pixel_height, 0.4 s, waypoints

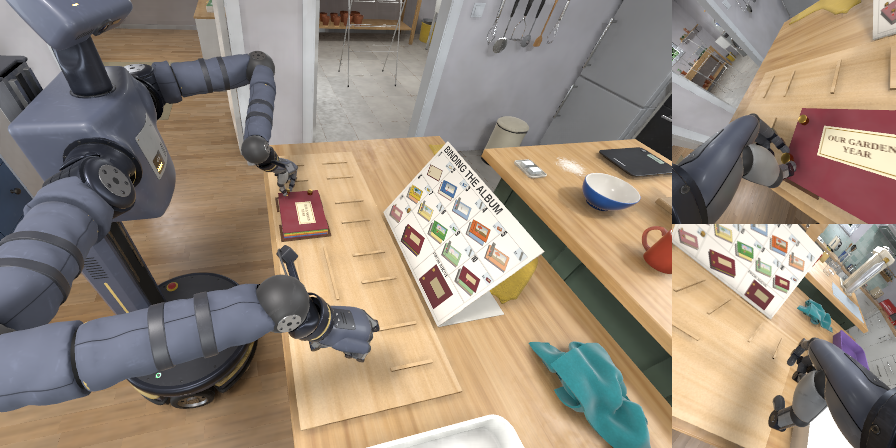R 54 565 259, 0 100 0, 97 0 23, 32, tips 16 15 108, 15 80 109, 6 44 75, -10 40 66, -21 39 60. L -108 665 811, 0 100 0, -54 0 -84, 5, tips 16 -32 124, 16 -60 126, 6 -44 68, -10 -42 60, -21 -40 55. Base. Camera 725, 5 71 71, 100 -7 0

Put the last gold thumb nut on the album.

R342342159500500500501t500500500i500500500m499500500r500499500l500500500 L287188062500500500495t499495499i500504499m500500500r500500500l500500500 B500500500
